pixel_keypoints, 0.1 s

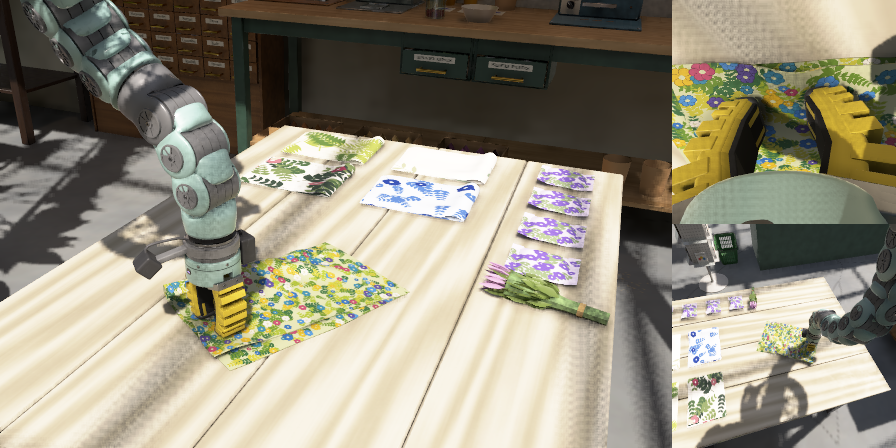R -158 120 883, -1 90 44, -66 -34 67, 30. Camera 513, 2 -90 -44

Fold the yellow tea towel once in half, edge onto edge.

R374515499389644502373624495
